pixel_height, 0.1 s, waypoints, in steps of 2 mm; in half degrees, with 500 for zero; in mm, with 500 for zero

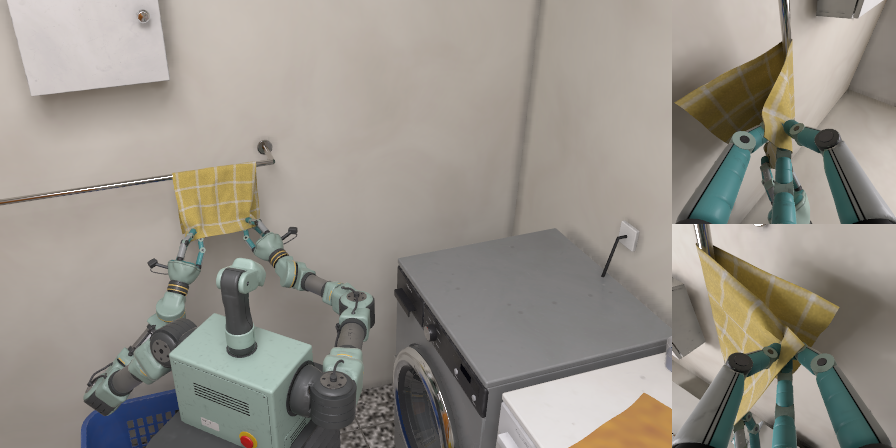R -295 1082 1868, -60 -31 74, -28 95 17, 0, tips 0 -9 149, 7 2 148, -3 3 148. L -444 1055 1766, 23 -64 73, -19 -77 -61, 0, tips 0 8 148, 4 -5 147, -6 -4 148. Camera 2064, -1 50 86, 100 2 0

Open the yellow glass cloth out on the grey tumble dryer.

R248223491500500500543t500531479i465482469m533479468 L193234504499499500541t500470480i468520470m534520468
